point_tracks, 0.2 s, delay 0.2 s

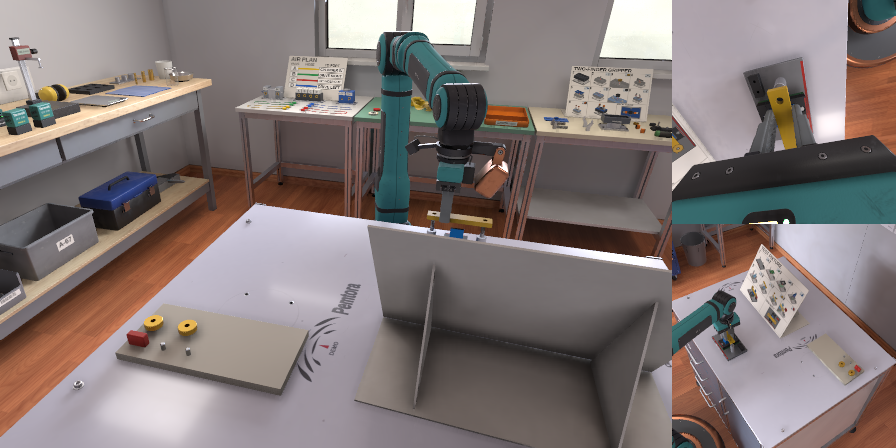R 231 -22 931, 0 88 47, 29 -45 85, 23. Base. Camera 520, 0 -88 -47
0: (451.6, 158.5, 0.875)
1: (443.6, 217.0, 0.913)
2: (445.3, 208.3, 0.949)
base: (0.000, 0.000, 0.000)

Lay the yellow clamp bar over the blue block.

0: (450.0, 170.3, 0.887)
1: (442.4, 226.5, 0.929)
2: (443.7, 219.7, 0.957)
